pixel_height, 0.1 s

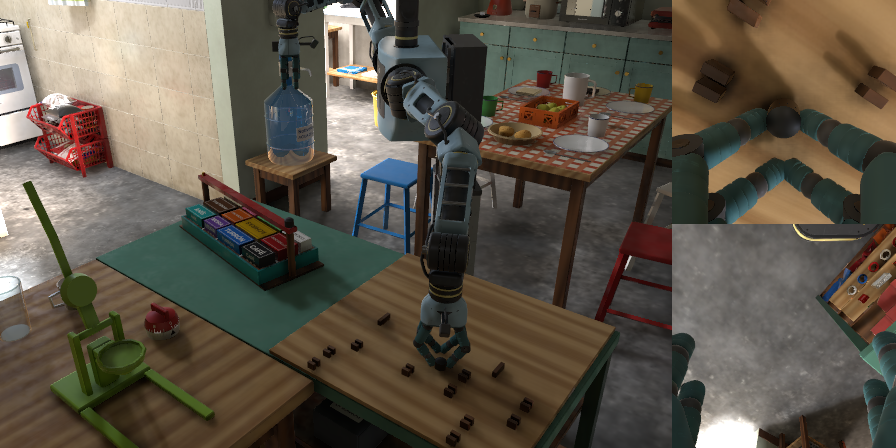R -153 474 1967, 0 100 0, 1 0 -100, 112, tips 19 -66 131, 19 66 131, -19 66 131, -19 -66 131. L 182 750 934, 0 100 0, -99 0 15, 16, tips 19 15 130, 19 -16 131, -19 -5 127, -19 6 127. Base. Camera 779, -1 45 89, 100 2 0

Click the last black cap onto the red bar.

R290079305 L436340053500502500485t500485494i500525487m500515492r500485492 B500500500
